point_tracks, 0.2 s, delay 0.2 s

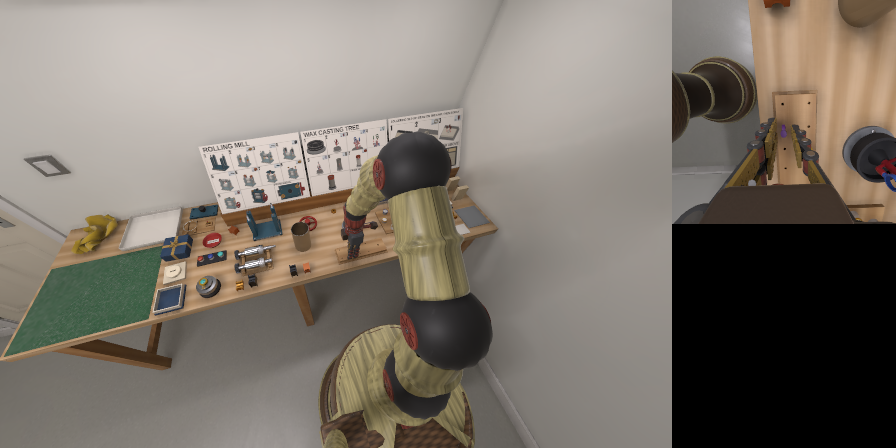R 67 122 972, 0 62 78, -28 -75 60, 22. Camera 890, 0 -62 -79
0: (352.1, 235.1, 0.878)
1: (352.0, 255.1, 0.959)
2: (348.9, 247.1, 0.984)

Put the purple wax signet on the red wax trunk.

0: (352.2, 235.1, 0.878)
1: (351.4, 253.6, 0.964)
2: (349.5, 248.6, 0.980)
